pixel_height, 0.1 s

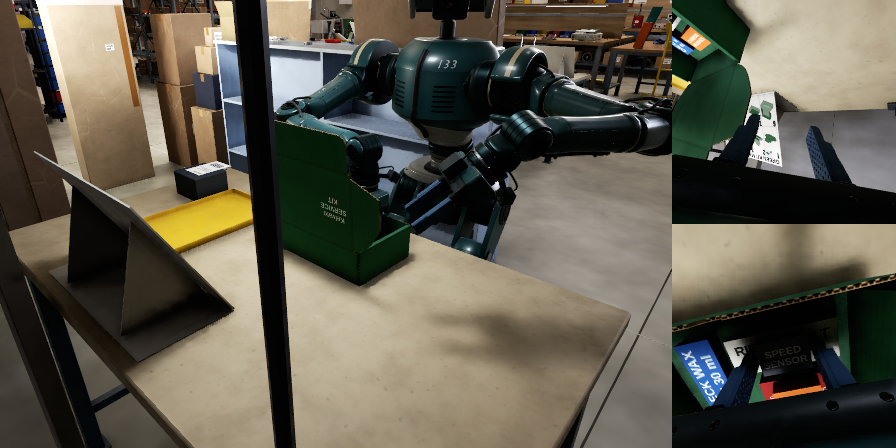R 57 488 942, 0 100 0, 72 0 -69, 61. L 132 321 695, -76 64 0, 4 4 -100, 55. Base. Camera 527, 0 43 90, 100 1 0

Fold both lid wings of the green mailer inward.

R362228060500500500500 L416215207 B500500500
